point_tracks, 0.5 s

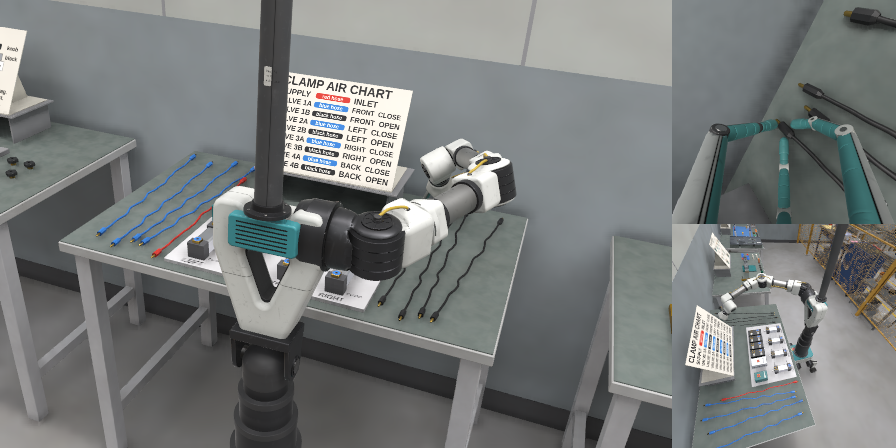R 342 -58 2092, 22 36 91, -32 91 -28, 24, tips 0 -18 200, 16 9 200, -16 9 199. Base. Camera 1803, 5 -87 -48
0: (440.6, 189.1, 1.983)
1: (445.4, 198.3, 2.098)
2: (441.6, 210.9, 2.086)
3: (0.000, -0.018, 0.200)
4: (0.016, 0.009, 0.200)
5: (-0.016, 0.009, 0.199)
base: (0.000, 0.000, 0.000)

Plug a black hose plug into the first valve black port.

0: (440.8, 189.6, 1.984)
1: (444.7, 201.8, 2.096)
2: (442.7, 208.4, 2.090)
3: (0.000, -0.008, 0.197)
4: (0.004, 0.002, 0.195)
5: (-0.004, 0.002, 0.195)
